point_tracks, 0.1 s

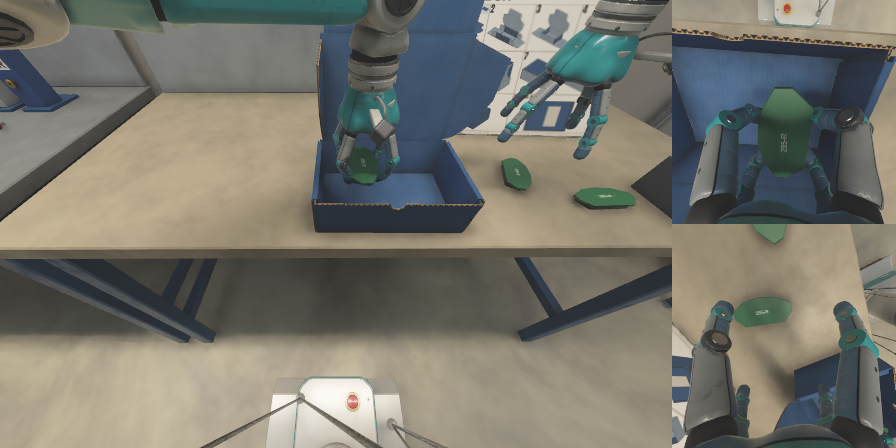R 343 -160 377, 0 64 77, -95 23 -19, 126, tips 0 -73 123, 72 0 123, 0 72 124, -73 0 123. L 45 -96 380, 1 65 76, -66 57 -48, 54, tips 0 36 122, 30 0 122, 0 -31 122, -34 0 122. Base. Head 0 50. Camera 1108, 0 -64 -77
0: (605.4, 36.3, 0.285)
1: (571.8, 121.7, 0.391)
2: (504.2, 134.3, 0.362)
3: (0.000, -0.073, 0.123)
4: (0.072, 0.000, 0.123)
5: (0.000, 0.072, 0.124)
6: (-0.073, 0.000, 0.123)
10: (369.8, 88.4, 0.288)
11: (347.9, 176.9, 0.362)
12: (374.4, 157.1, 0.398)
13: (0.000, 0.036, 0.122)
14: (0.030, 0.000, 0.122)
15: (0.000, -0.031, 0.122)
16: (-0.034, 0.000, 0.122)
base: (0.000, 0.000, 0.000)
head: (0.000, 0.874)

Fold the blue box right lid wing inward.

0: (605.1, 28.5, 0.293)
1: (575.8, 115.9, 0.395)
2: (503.3, 123.8, 0.375)
4: (0.073, 0.000, 0.123)
6: (-0.073, 0.000, 0.124)
10: (368.0, 111.8, 0.316)
11: (350.8, 187.3, 0.394)
12: (370.6, 171.6, 0.422)
13: (0.000, 0.015, 0.115)
14: (-0.006, -0.004, 0.102)
15: (0.003, 0.005, 0.102)
16: (0.002, -0.004, 0.106)
